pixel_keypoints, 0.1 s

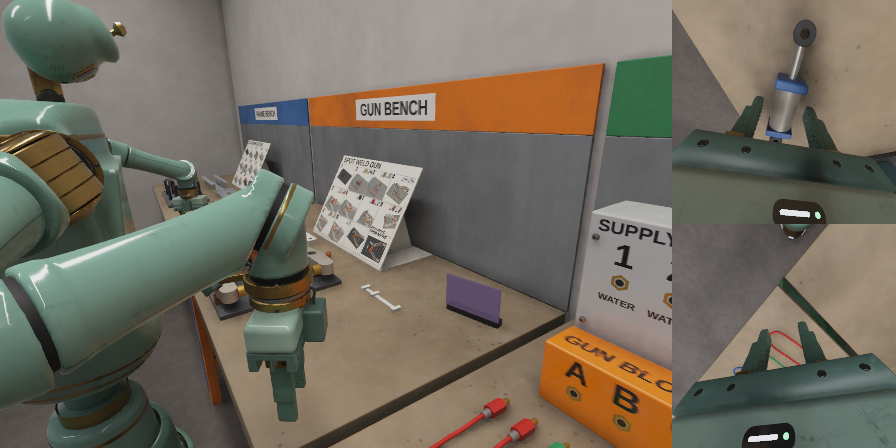R -50 191 419, 6 95 30, 9 -31 95, 39. L -529 15 1385, 5 95 30, 100 -4 -6, 56. Base. Camera 1287, -6 -95 -30

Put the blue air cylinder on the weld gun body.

R444609500 L355463503370509503350510503 B500500500
